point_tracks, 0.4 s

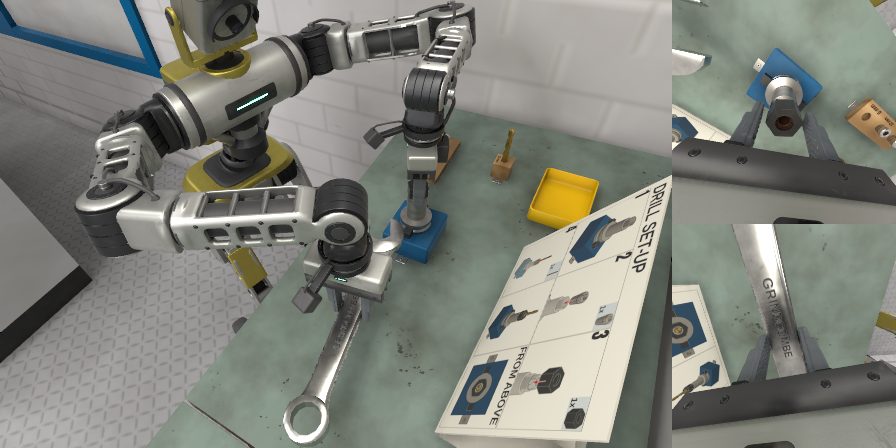R 24 126 644, 9 67 74, -92 -22 31, 37. L 156 -67 806, 9 67 74, 12 -75 65, 51. Base. Camera 713, -9 -67 -74
0: (345.6, 257.7, 0.556)
1: (369.0, 311.4, 0.635)
2: (333.6, 300.8, 0.653)
10: (421.4, 136.4, 0.717)
11: (417.2, 175.4, 0.829)
12: (417.4, 201.2, 0.783)
base: (0.000, 0.000, 0.000)

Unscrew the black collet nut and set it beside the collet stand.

0: (345.1, 256.5, 0.554)
1: (365.5, 309.5, 0.635)
2: (336.2, 300.7, 0.650)
10: (420.8, 136.2, 0.716)
11: (432.2, 180.5, 0.814)
12: (401.7, 195.3, 0.795)
